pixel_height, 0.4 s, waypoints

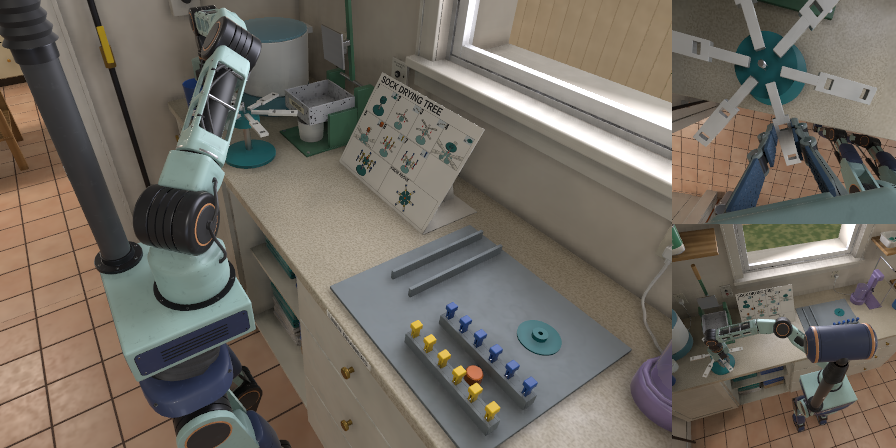R -335 626 1249, 0 100 0, 86 0 -51, 24. Base. Camera 793, 0 63 78, 100 0 0

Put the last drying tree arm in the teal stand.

R221121165499500500521
